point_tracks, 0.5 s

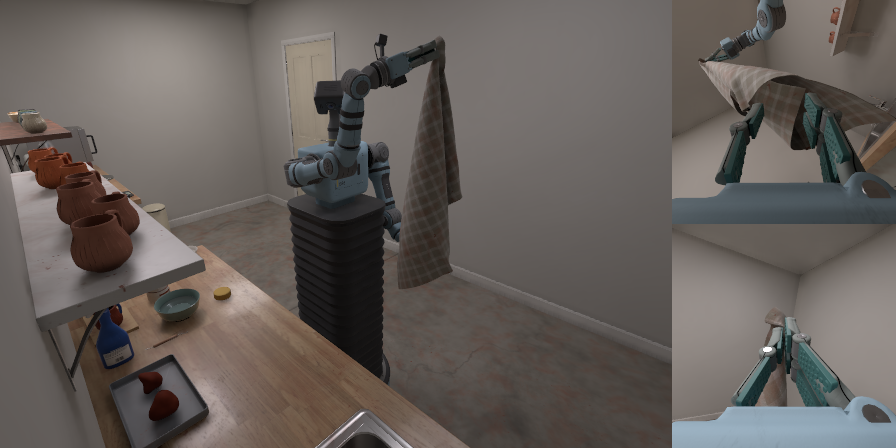R 251 -458 949, 87 -45 20, 31 20 -93, 1. L 294 70 1315, -37 -35 -86, -47 87 -16, 52. Camera 1678, -4 -92 -39
0: (391.5, 66.9, 0.925)
1: (427.2, 51.4, 0.958)
2: (431.7, 49.4, 0.939)
10: (420.0, 251.3, 1.418)
11: (410.5, 250.5, 1.310)
12: (419.0, 233.5, 1.321)

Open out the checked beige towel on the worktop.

0: (391.4, 66.8, 0.925)
1: (426.7, 51.4, 0.960)
2: (431.8, 49.1, 0.938)
10: (420.3, 251.8, 1.414)
11: (410.6, 251.2, 1.306)
12: (418.3, 233.8, 1.318)
